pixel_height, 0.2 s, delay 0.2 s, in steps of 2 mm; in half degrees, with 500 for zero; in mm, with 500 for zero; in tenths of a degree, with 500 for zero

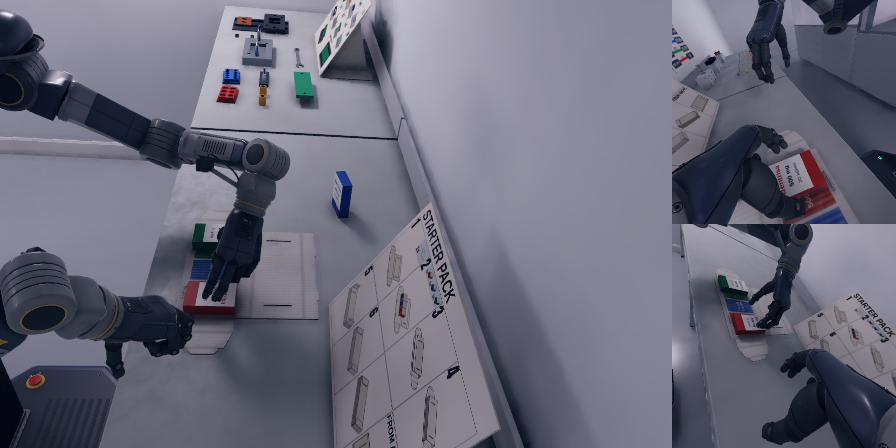R -205 653 501, 0 100 0, 72 0 70, 75, tips 16 2 125, 24 92 126, 6 91 126, -10 40 66, -21 39 60. L -154 717 732, -37 93 -2, -8 -1 100, 75, tips 15 -2 125, 24 -91 126, 6 -92 125, -10 -40 66, -21 -39 59. Base. Camera 1634, 6 61 79, 99 -10 0

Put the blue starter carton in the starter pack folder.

R148352490500500500501t500500500i500499500m500500500r500500500l500500500 L230252468505497467500t500500500i500499500m500499500r500500500l501500500 B500500500
